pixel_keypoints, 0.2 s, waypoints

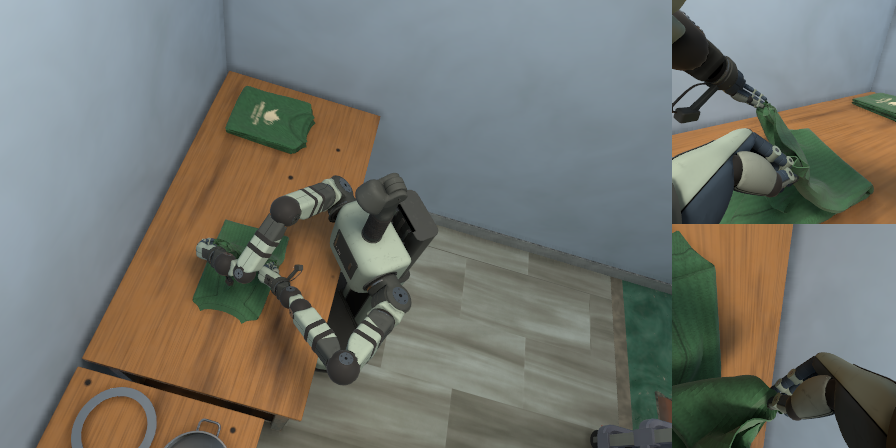R -426 78 1614, 6 -29 96, -100 -7 4, 0, tips 12 33 105, 18 44 106, 3 43 107, -11 39 102. L -220 145 1621, 6 -26 96, 96 28 2, 0, tips 11 -36 104, 18 -40 105, 4 -36 103, -11 -39 103. Base. Camera 1693, 16 -46 -87

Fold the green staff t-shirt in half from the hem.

R365550500379531501373531501t508543471i497473484m502483490r500501500 L429579501439561501433559501t509462473i496525484m501508494r500500500 B517522500
